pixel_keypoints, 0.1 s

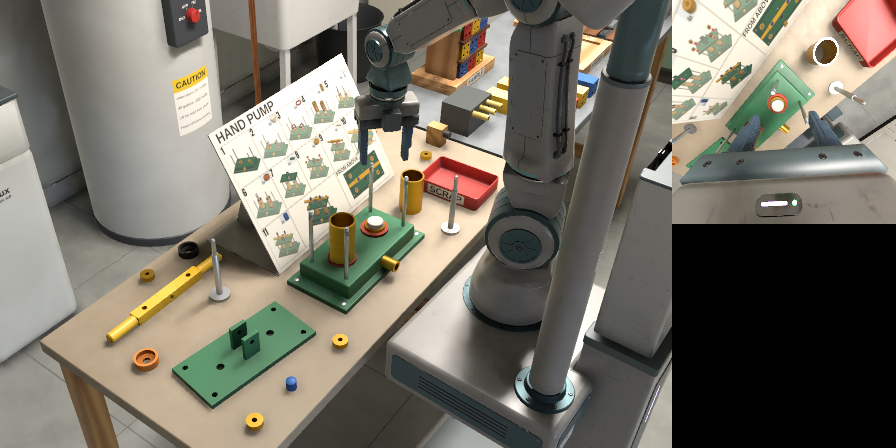R 91 -131 1413, -1 79 61, 98 -12 17, 70. Base. Camera 965, 0 -79 -61

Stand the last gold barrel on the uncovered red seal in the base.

R557303513533394509575379516 B500500500
